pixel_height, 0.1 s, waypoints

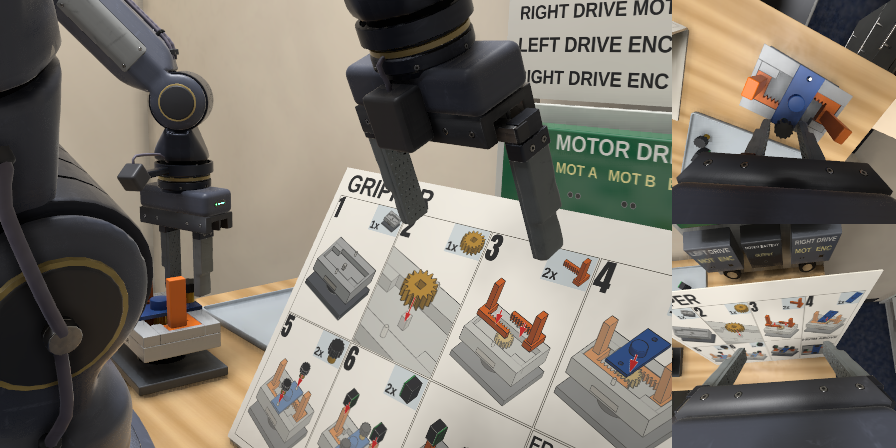R 94 108 495, 33 91 26, 61 0 -79, 110. L -181 277 885, 0 100 0, -84 0 55, 39. Base. Camera 379, 0 22 98, 100 -1 0

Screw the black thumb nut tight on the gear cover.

R471218272499500501500 L187281103500440500500 B500500500
